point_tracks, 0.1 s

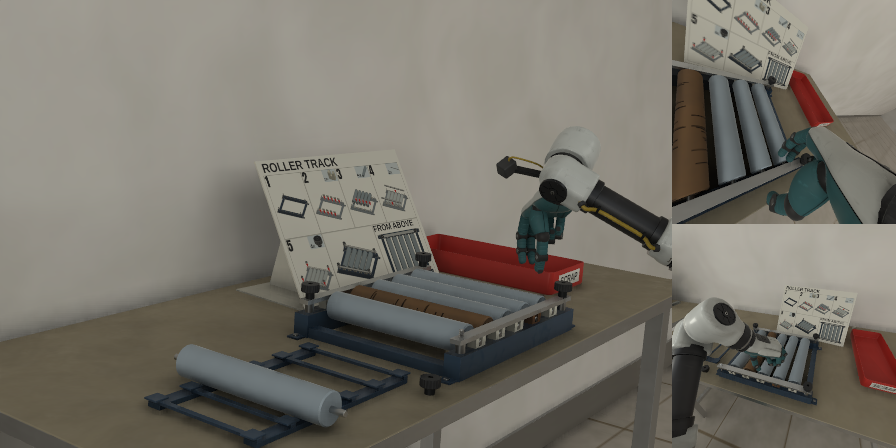R 335 62 1727, -5 98 19, -11 -19 98, 50, tips 15 14 124, 24 79 125, 6 79 125, -10 40 66, -21 39 60. Base. Camera 532, 5 -98 -19
0: (538.7, 189.7, 1.704)
1: (538.5, 264.1, 1.693)
2: (526.4, 254.7, 1.760)
3: (0.015, 0.014, 0.124)
4: (0.024, 0.079, 0.125)
5: (0.006, 0.079, 0.125)
6: (-0.010, 0.040, 0.066)
7: (-0.021, 0.039, 0.060)
base: (0.000, 0.000, 0.000)

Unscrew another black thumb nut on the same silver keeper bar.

0: (546.7, 190.1, 1.729)
1: (540.4, 263.1, 1.719)
2: (540.2, 254.3, 1.786)
7: (-0.022, 0.039, 0.059)
